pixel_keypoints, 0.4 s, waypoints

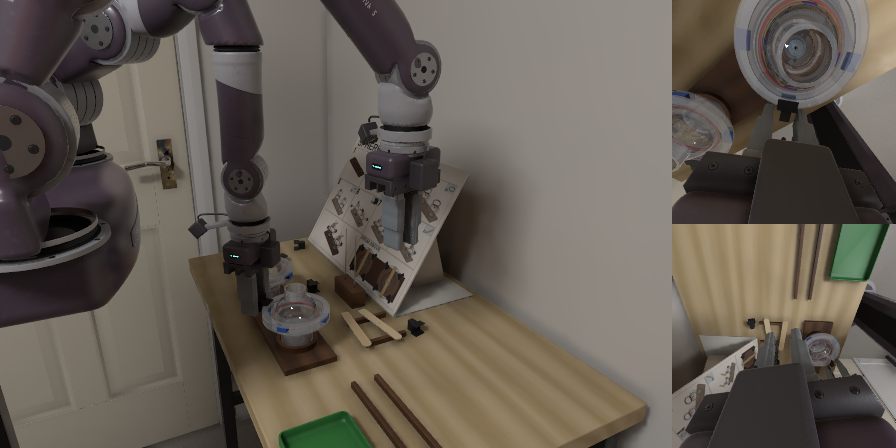R 90 18 662, 1 93 36, -78 23 -58, 20. L -138 134 812, 1 94 35, -34 34 -88, 28. Base. Camera 483, -1 -94 -35

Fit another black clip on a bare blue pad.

R567391500573512500553523500 L417490500414598500429579499 B500500500
